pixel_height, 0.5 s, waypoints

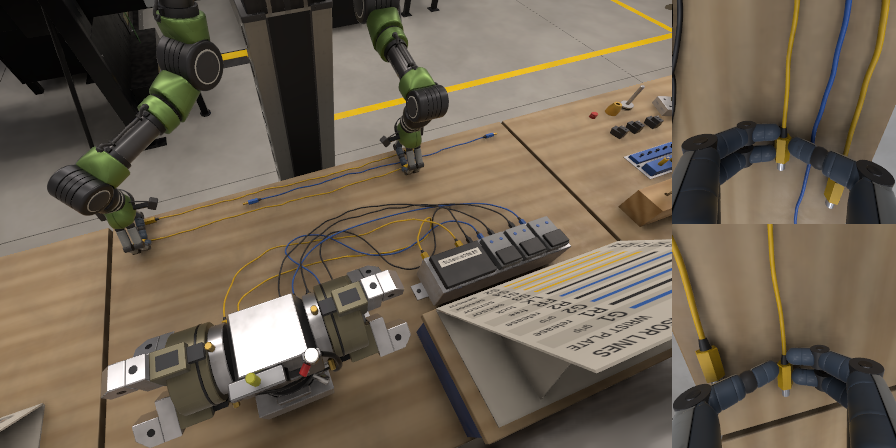R -492 689 399, 7 98 -20, 33 -22 -92, 9, tips 0 -13 128, 12 11 131, -12 14 131. L 197 690 648, 7 97 -21, -33 22 92, 9, tips 0 13 127, 12 -12 131, -12 -14 130. Base. Camera 691, -1 84 55, 100 1 0

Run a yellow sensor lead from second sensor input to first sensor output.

R144242004500500500491t500503499i500499498m500496498 L405168003500500500497t500499501i500502499m500503499 B500500500
